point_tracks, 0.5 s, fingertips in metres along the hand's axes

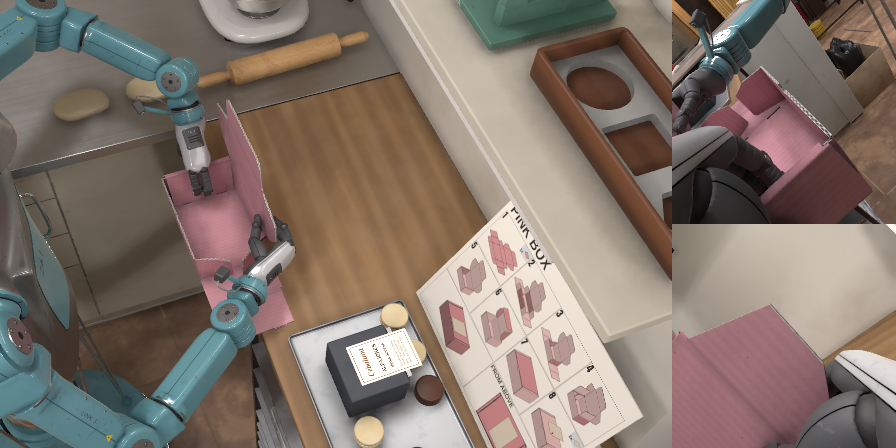R -135 -9 1614, -29 -77 57, 96 -23 17, 0, tips 16 37 124, 21 49 125, 7 49 125. L -284 -86 1734, -6 56 83, -40 -77 49, 19, tips 16 -34 123, 21 -68 125, 4 -69 124. Base. Camera 2353, 6 -55 -83
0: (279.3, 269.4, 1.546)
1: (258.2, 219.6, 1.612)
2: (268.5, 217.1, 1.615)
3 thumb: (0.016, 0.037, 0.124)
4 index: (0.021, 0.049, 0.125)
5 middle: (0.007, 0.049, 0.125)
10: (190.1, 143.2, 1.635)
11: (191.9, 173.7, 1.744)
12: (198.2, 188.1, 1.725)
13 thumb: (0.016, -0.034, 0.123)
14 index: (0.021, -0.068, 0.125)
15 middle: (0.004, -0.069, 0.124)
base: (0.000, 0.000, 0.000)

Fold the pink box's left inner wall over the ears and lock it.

0: (279.3, 269.6, 1.547)
1: (258.2, 219.9, 1.614)
2: (268.5, 217.5, 1.618)
3 thumb: (0.018, 0.065, 0.112)
4 index: (0.019, 0.030, 0.116)
5 middle: (0.005, 0.038, 0.119)
10: (188.9, 139.2, 1.643)
11: (194.0, 176.9, 1.742)
12: (197.1, 183.8, 1.731)
13 thumb: (0.019, -0.062, 0.110)
14 index: (0.020, -0.046, 0.117)
15 middle: (0.004, -0.059, 0.121)
